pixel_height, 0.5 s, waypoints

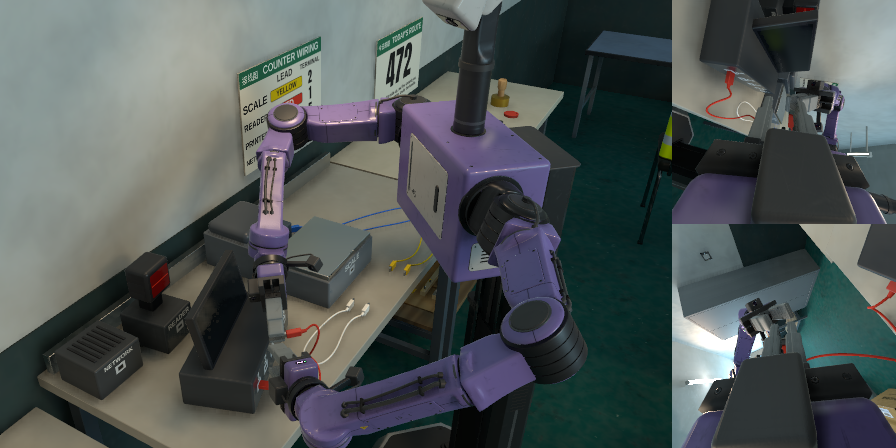R -101 791 916, 13 36 -92, 1 93 36, 11. L -94 801 854, -42 24 88, 0 -96 26, 32. Base. Camera 992, 1 52 85, 100 -1 0

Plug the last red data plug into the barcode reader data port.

R260343220500500500490 L280366205550492499500 B500500500
